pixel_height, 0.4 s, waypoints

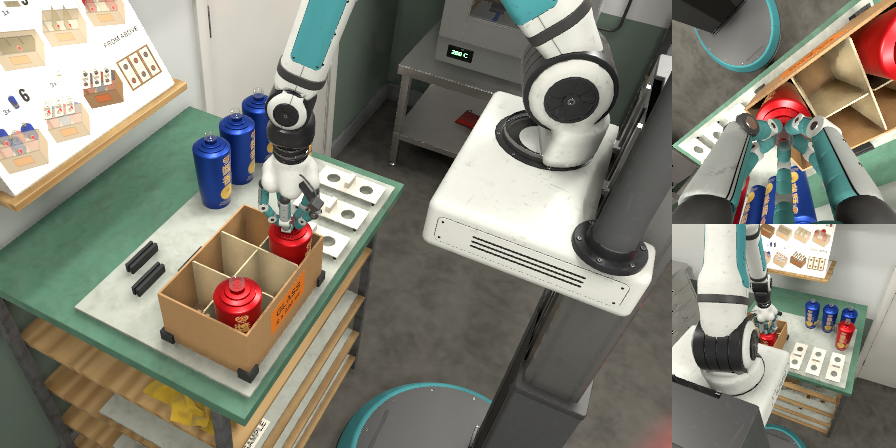R -34 766 808, 1 100 1, -89 0 45, 17, tips 0 -17 146, 15 -5 147, 9 13 146, -10 14 147, -17 -5 146. Base. Camera 967, 4 69 72, 100 -6 0

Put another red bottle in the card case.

R290219199499500500502t500499500i501500500m500501500r500501500l499500500 B500500500
